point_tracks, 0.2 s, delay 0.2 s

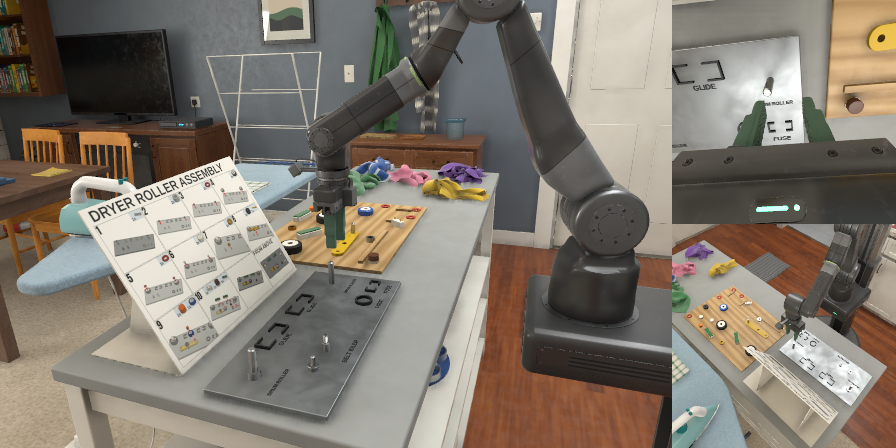R 0 30 1065, 4 95 32, 36 -31 88, 40. Base. Camera 484, -4 -94 -33
0: (332.5, 182.1, 1.027)
1: (329.5, 242.2, 1.039)
2: (339.8, 232.7, 1.092)
base: (0.000, 0.000, 0.000)

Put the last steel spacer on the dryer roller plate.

0: (351.7, 167.8, 1.133)
1: (348.9, 222.5, 1.146)
2: (357.4, 214.6, 1.198)
